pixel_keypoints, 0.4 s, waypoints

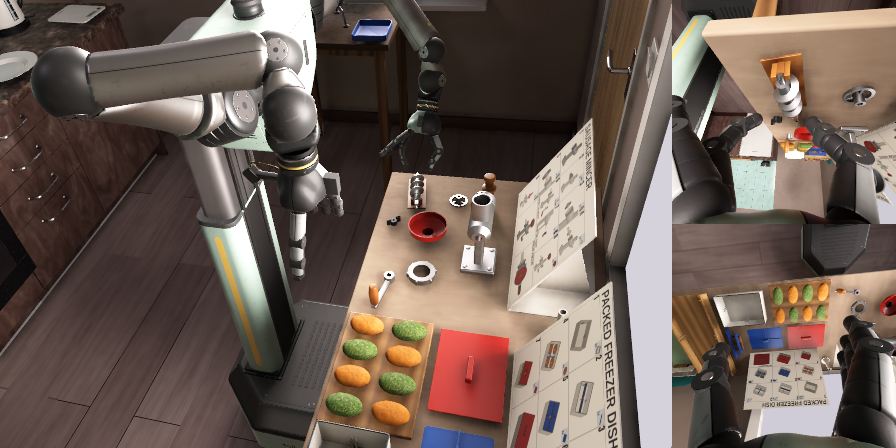R -38 21 996, 11 73 67, 27 -67 69, 126, tips 0 -75 145, 23 74 147, 0 74 147, -23 74 147. L 232 -172 1748, -15 98 15, 91 19 -36, 50, tips 0 35 145, 23 -103 129, 0 -33 147, -23 -103 129. Base. Camera 1154, -11 -73 -67

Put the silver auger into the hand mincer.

L586368516590432517570427515t500501500i500500500m500500500r500500500 B500500500
